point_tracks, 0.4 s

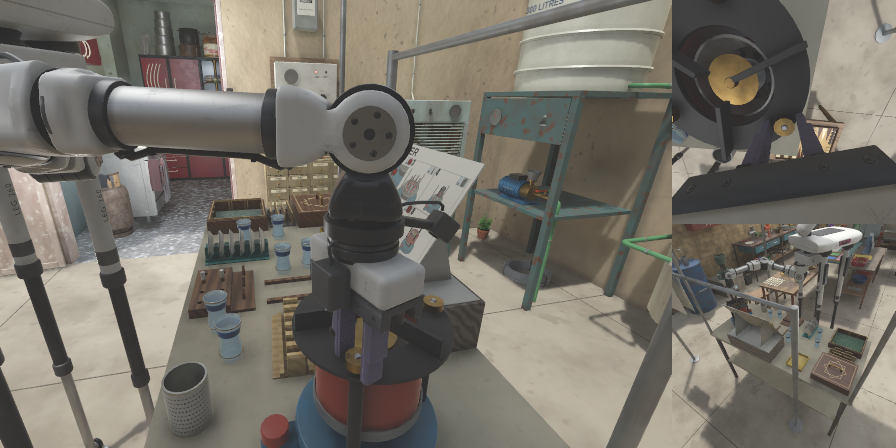R 22 135 343, -2 94 35, 56 29 -77, 34. Base. Camera 471, 2 -94 -35
0: (361.6, 247.9, 0.302)
1: (341.4, 340.3, 0.364)
2: (373.6, 371.8, 0.322)
base: (0.000, 0.000, 0.000)

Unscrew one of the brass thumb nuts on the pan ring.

0: (361.7, 247.9, 0.302)
1: (351.1, 349.2, 0.351)
2: (362.3, 361.3, 0.335)
